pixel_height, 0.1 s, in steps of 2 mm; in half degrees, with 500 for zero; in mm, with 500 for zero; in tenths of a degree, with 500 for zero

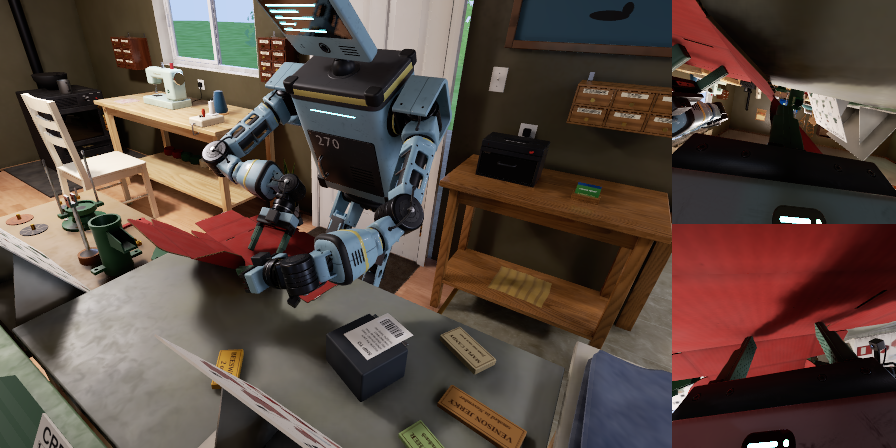R -197 606 936, -34 66 -67, 89 0 -45, 83. L -220 556 763, -74 38 56, -61 0 -79, 0. Base. Camera 1424, 1 48 88, 100 -2 0

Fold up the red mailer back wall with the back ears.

R264251405502500499500 L244263441501504500500 B500500500
